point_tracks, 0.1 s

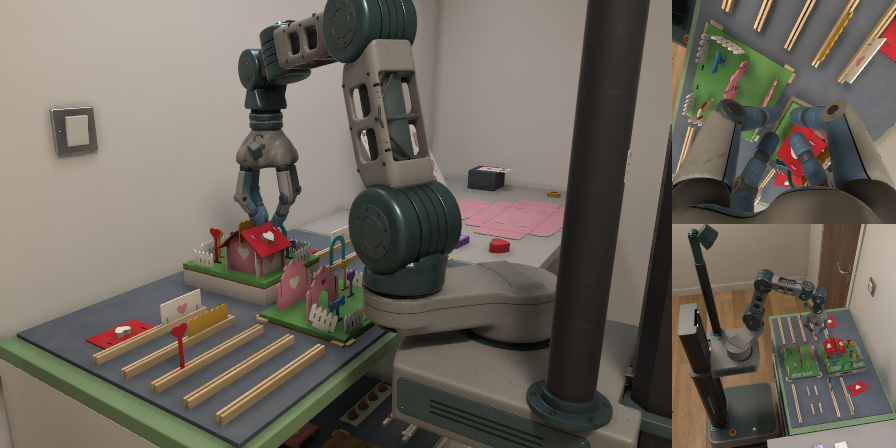R -123 -15 1035, 0 96 27, -64 -21 74, 26, tips 0 -23 157, 23 0 157, 0 22 157, -22 0 158. Base. Camera 470, 0 -96 -27
0: (266.4, 150.4, 1.002)
1: (275.8, 217.4, 1.018)
2: (262.1, 212.5, 1.052)
3: (0.000, -0.023, 0.157)
4: (0.023, 0.000, 0.157)
5: (0.000, 0.022, 0.157)
6: (-0.022, 0.000, 0.158)
base: (0.000, 0.000, 0.000)

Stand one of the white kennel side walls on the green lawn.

0: (266.3, 150.5, 1.002)
1: (276.4, 217.7, 1.016)
2: (261.4, 212.4, 1.053)
3: (0.000, -0.025, 0.159)
4: (0.028, 0.000, 0.159)
5: (0.000, 0.025, 0.159)
6: (-0.027, 0.000, 0.160)
